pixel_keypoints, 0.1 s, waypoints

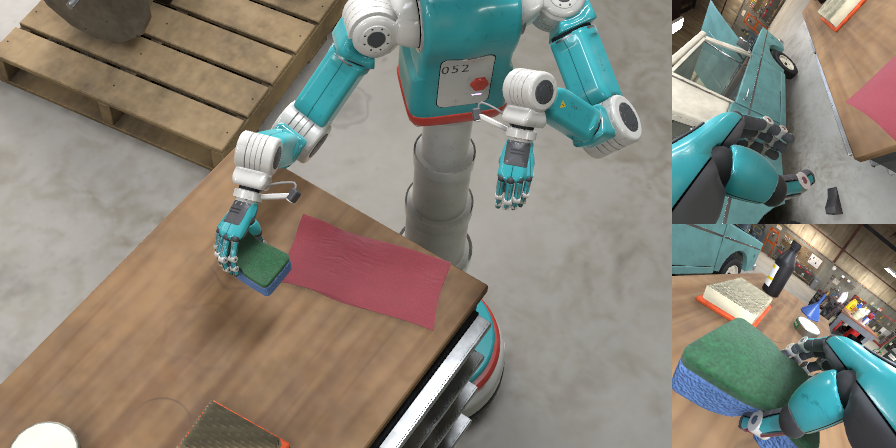R -134 55 1692, 17 85 49, -62 48 -62, 52, tips 12 -2 82, 14 61 82, 3 60 82, -9 57 80, -19 56 71. L 250 -43 1678, -4 70 71, 22 -69 69, 26, tips 10 -13 82, 14 -49 83, 3 -49 83, -9 -49 80, -18 -50 72. Camera 1522, -1 -57 -82

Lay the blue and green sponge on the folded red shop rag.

R411449505441535503418565508t499505500i500498500m500500500r500498500l500499500 L677365500666443499663470501t500500500i500500500l499500500
